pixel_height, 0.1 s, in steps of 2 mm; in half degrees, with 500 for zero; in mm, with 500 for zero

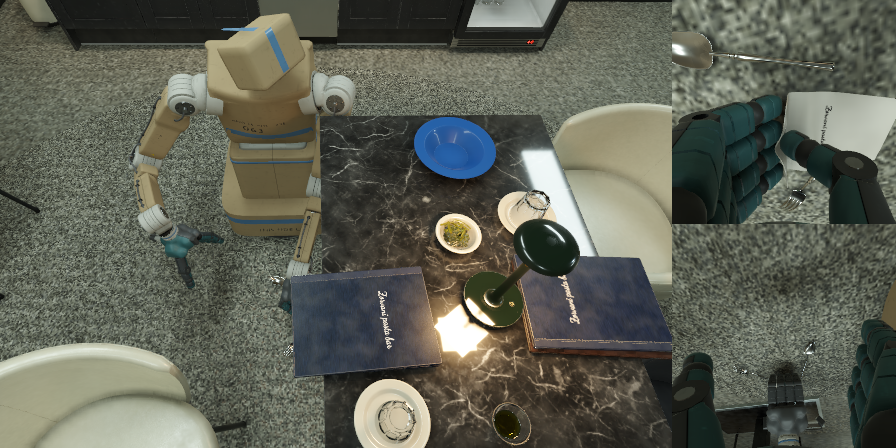R -471 1340 643, 30 95 -8, 22 1 97, 156, tips 0 -96 181, 43 93 184, 14 93 184, -14 93 184, -43 93 184. L -120 1563 565, -7 100 -7, 98 5 -19, 0, tips 0 9 177, 43 -12 182, 14 -12 182, -14 -12 182, -43 -12 182. Camera 1630, 2 86 51, 100 -2 0

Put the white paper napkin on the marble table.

R199259145t500500500i500500500m500500500r500500500l500500500 L299298044500500500500t500499500i500502500m500502500r500502500l500502500
